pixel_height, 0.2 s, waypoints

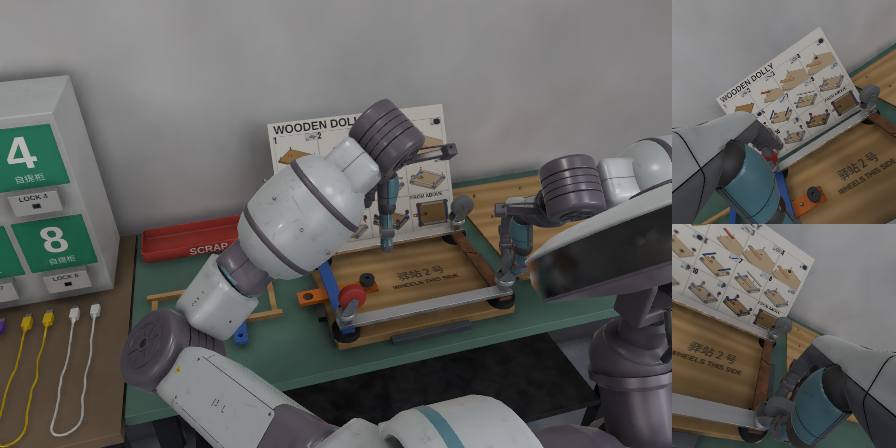R 319 643 805, 0 100 0, 3 0 100, 21, tips 21 34 153, 30 76 155, 6 75 154. L 55 559 816, 0 100 0, 25 0 -97, 119, tips 21 14 152, 30 -130 154, 6 -130 154. Base. Camera 771, -1 57 82, 100 3 0

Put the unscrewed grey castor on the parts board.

R512257127500493500484t501508498i500495499m500497500 L373219212 B500500500
